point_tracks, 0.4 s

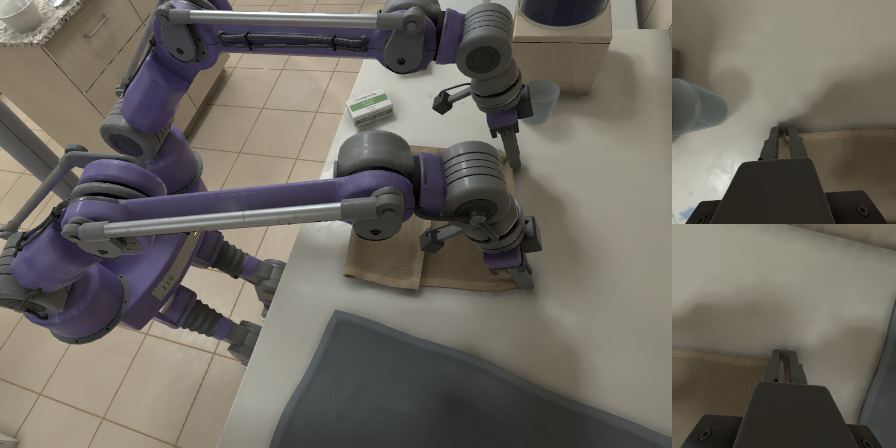R 273 75 584, 55 49 68, -14 85 -50, 11. L 307 -117 697, 48 50 72, -14 85 -50, 13. Camera 594, -18 -52 -84
0: (500.9, 236.4, 0.503)
1: (523.0, 265.1, 0.592)
2: (525.0, 284.8, 0.577)
10: (500.2, 105.5, 0.610)
11: (513.8, 162.4, 0.688)
12: (512.2, 147.5, 0.705)

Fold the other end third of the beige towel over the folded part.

0: (502.4, 232.7, 0.510)
1: (523.5, 263.9, 0.598)
2: (525.0, 279.1, 0.586)
10: (501.3, 111.6, 0.610)
11: (514.7, 166.3, 0.690)
12: (513.4, 154.2, 0.703)
